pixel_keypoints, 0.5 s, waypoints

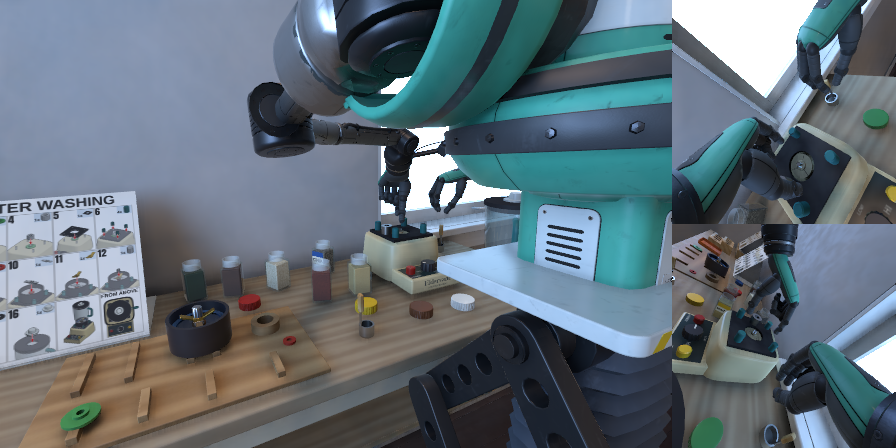R 311 -47 958, -23 94 25, -97 -24 0, 10, tips 15 35 124, 21 59 125, 4 60 125, -12 60 122, -27 62 109. L 172 -27 884, 3 97 24, -4 24 -97, 44, tips 14 -8 126, 14 -89 127, 7 -44 74, -10 -40 66, -21 -39 60. Base. Camera 343, -3 -97 -24

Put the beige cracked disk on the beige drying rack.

R618415500612477499599472499t500500500i500500501m500500500r500500500l500500500 L563417500564489487560479514t501517498i501487498m500501499r500500499l500500500 B500500500
